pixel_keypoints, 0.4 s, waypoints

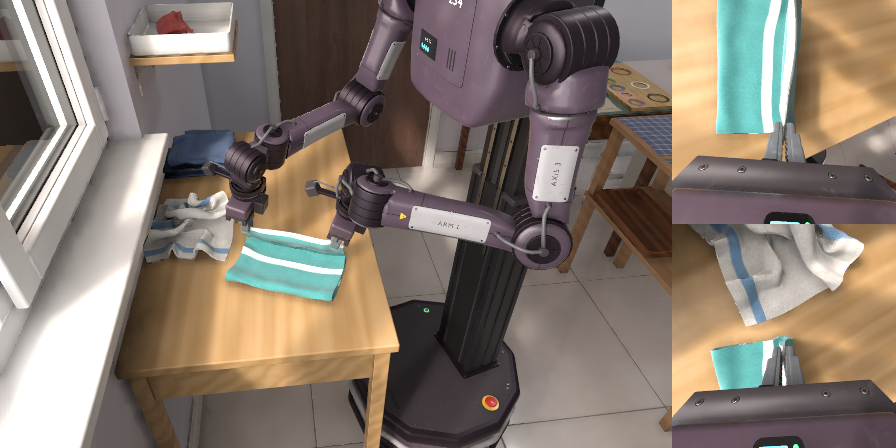R -205 2 1155, -13 59 79, 31 -74 60, 5. L 1 38 1099, -24 56 79, 31 -73 61, 4. Base. Camera 1577, 0 -77 -64

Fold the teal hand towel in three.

R407466488405523487410508491 L509504483496541485494550490 B500500500
